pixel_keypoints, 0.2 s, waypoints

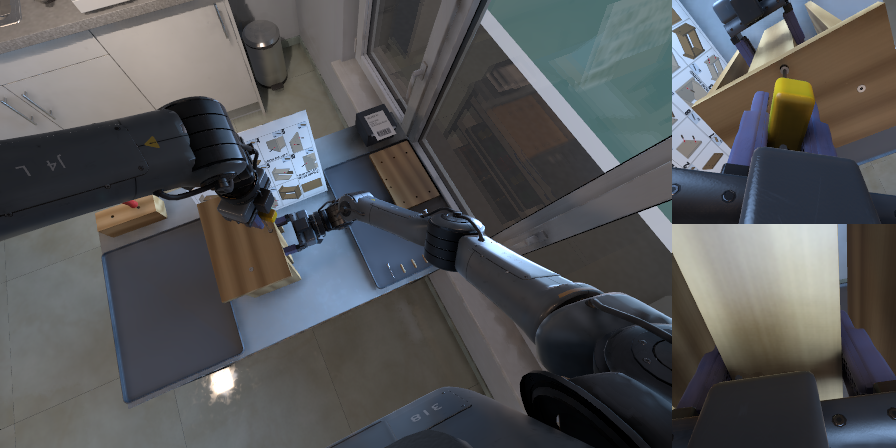R -182 48 796, -93 34 -12, -37 -88 31, 74. L -157 -17 593, 0 34 94, -30 90 -33, 26. Base. Camera 964, 0 -33 -94

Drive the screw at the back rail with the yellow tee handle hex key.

R474501500439546501428505497 L408450512421493519428484502 B500500500
